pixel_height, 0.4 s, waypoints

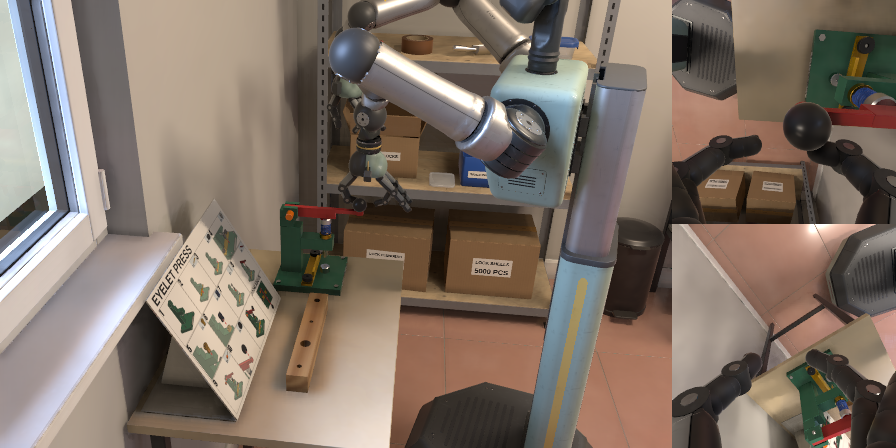R 40 631 1785, 0 100 0, 79 0 -61, 39, tips 0 -29 145, 23 102 129, 0 27 147, -23 102 129. L 86 740 1507, 0 100 1, -99 0 13, 36, tips 0 28 129, 23 -102 129, 0 -26 130, -23 -103 129. Base. Camera 944, 1 47 88, 100 -1 0

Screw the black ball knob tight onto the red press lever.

R346125312500500500501t500500500i500500500m500500500r500500500 L365205204500499500498t500498499i500500501m500499500r500500500 B500500500
